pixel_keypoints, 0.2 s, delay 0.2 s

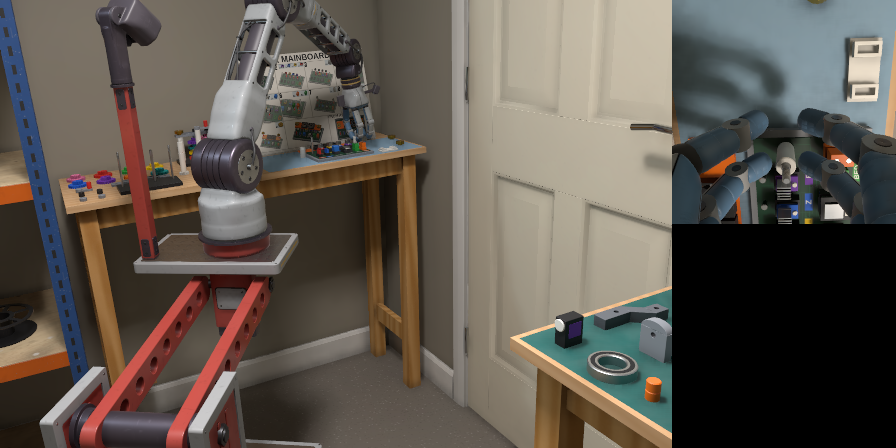R 76 -276 1993, 19 91 37, 42 27 -87, 21, tips 18 -19 147, 18 18 147, -18 18 147, -18 -18 147. Base. Camera 1272, -6 -95 -32

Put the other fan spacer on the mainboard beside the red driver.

R516304498519359500526362496t500499499i500502500m500501500r500499500 B500500500
